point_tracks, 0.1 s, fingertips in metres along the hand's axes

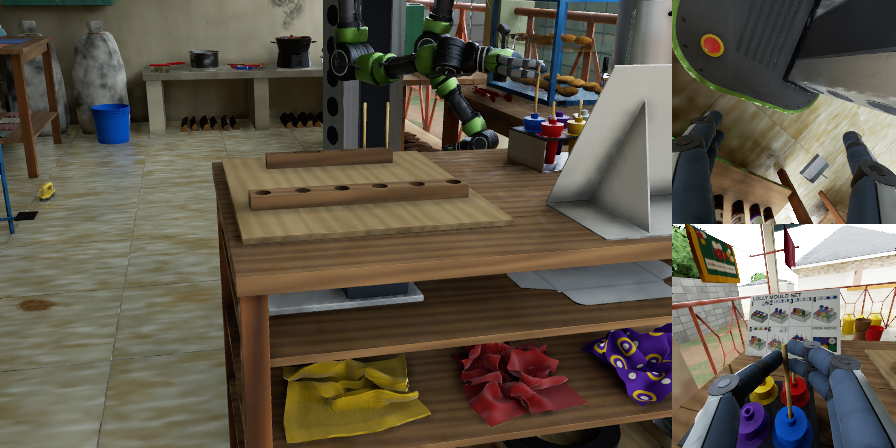R 438 -338 1489, 47 33 -82, -88 15 -44, 3, tips 0 -9 146, 12 11 147, -12 11 147. L 346 -126 2332, -34 78 52, -76 -56 34, 126, tips 0 75 145, 12 -74 147, -12 -74 146. Base. Camera 1179, 1 -94 -33
0: (499.7, 60.3, 1.587)
1: (540.2, 67.4, 1.494)
2: (532.3, 67.9, 1.484)
3 thumb: (0.000, -0.009, 0.146)
4 index: (0.012, 0.011, 0.147)
5 middle: (-0.012, 0.011, 0.147)
10: (451.6, 156.7, 2.270)
11: (419.4, 174.6, 2.357)
12: (453.9, 197.7, 2.307)
13 thumb: (0.000, 0.075, 0.145)
14 index: (0.012, -0.074, 0.147)
15 middle: (-0.012, -0.074, 0.146)
base: (0.000, 0.000, 0.000)

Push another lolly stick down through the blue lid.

0: (498.4, 75.0, 1.598)
1: (538.1, 83.1, 1.504)
2: (531.2, 83.6, 1.495)
3 thumb: (0.000, -0.006, 0.145)
4 index: (0.012, 0.009, 0.146)
5 middle: (-0.012, 0.008, 0.146)
10: (451.6, 156.6, 2.270)
11: (419.3, 174.6, 2.357)
12: (453.9, 197.7, 2.307)
